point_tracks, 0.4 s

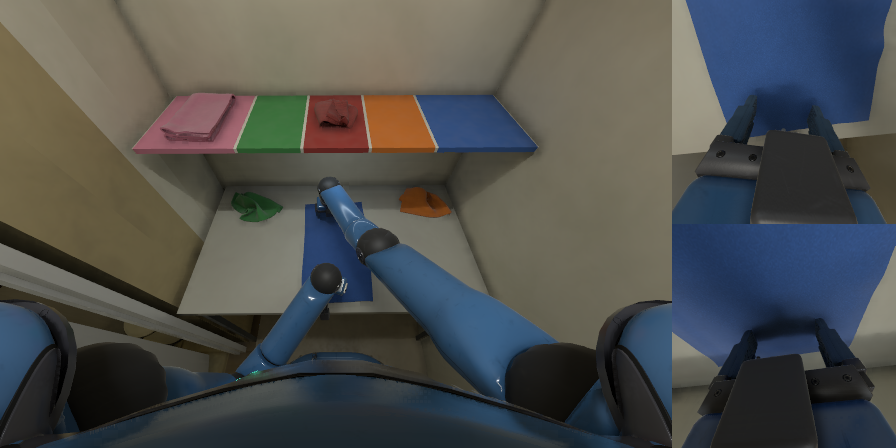R -27 -42 963, -2 36 93, -100 5 -3, 85. L -16 205 756, 3 33 94, 96 27 -12, 74. Base. Head 0 54. Camera 1600, 0 -58 -81
0: (328.4, 200.7, 0.851)
1: (340.9, 212.7, 0.965)
2: (316.6, 213.8, 0.961)
10: (328.0, 280.8, 0.643)
11: (343.5, 288.0, 0.750)
12: (317.0, 279.6, 0.762)
base: (0.000, 0.000, 0.000)
head: (0.001, 0.948)

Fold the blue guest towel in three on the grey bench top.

0: (334.2, 199.8, 0.827)
1: (346.0, 214.1, 0.938)
2: (322.3, 211.8, 0.940)
10: (315.7, 281.3, 0.638)
11: (331.7, 293.2, 0.739)
12: (308.7, 279.0, 0.759)
